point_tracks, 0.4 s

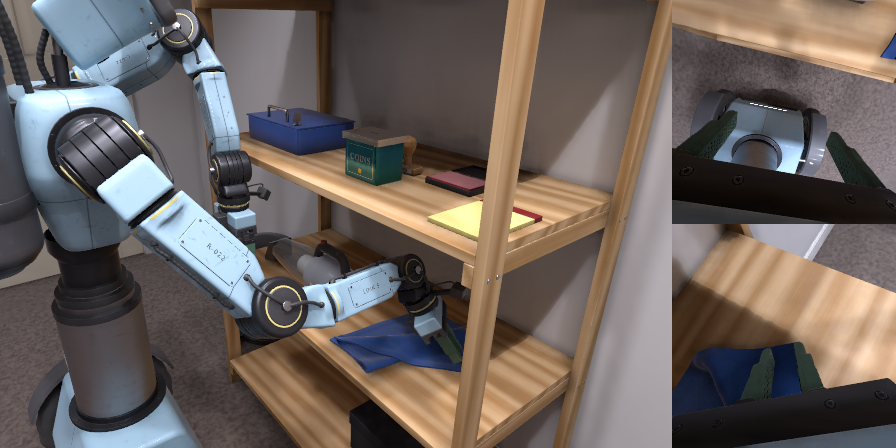R 246 263 991, 56 80 21, -20 38 -90, 26. L -220 76 1078, -1 92 39, 59 32 -74, 110. Camera 1132, 0 -92 -38
0: (424.2, 305.9, 0.966)
1: (454.1, 343.7, 1.012)
2: (454.5, 357.5, 0.970)
10: (233.3, 207.0, 1.032)
11: (250.3, 268.1, 1.029)
12: (225.0, 246.7, 1.126)

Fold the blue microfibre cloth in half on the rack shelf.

0: (424.7, 313.8, 0.973)
1: (454.6, 351.1, 1.019)
2: (454.9, 365.1, 0.977)
